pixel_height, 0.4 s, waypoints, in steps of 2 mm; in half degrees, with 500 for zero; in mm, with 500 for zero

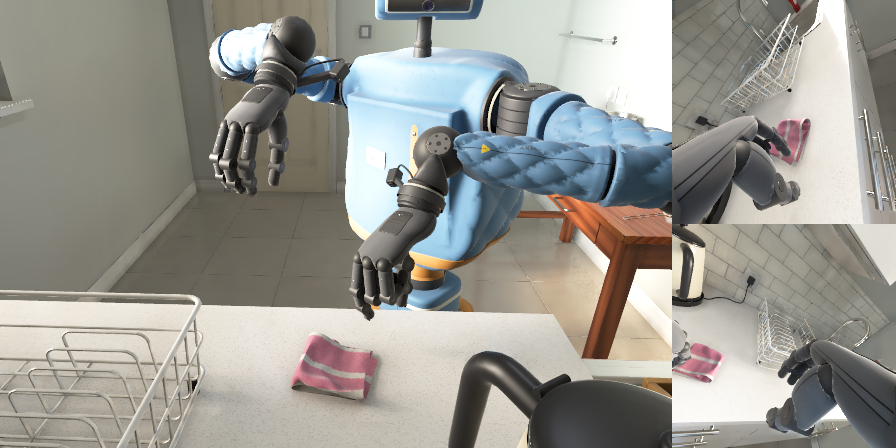R -111 226 622, -3 99 -11, -50 -12 -86, 45, tips 17 16 124, 26 77 125, 6 78 125, -15 78 121. L 68 372 519, 10 98 -14, 78 1 62, 22, tips 17 -20 123, 26 -73 125, 6 -44 75, -13 -40 67. Camera 1346, 0 43 90, 100 1 0

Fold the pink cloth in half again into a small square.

R260179560500500500501t500500500i500501500m500500500r500500500 L362304484476547497501t500500500i500500500m500500500r500500500
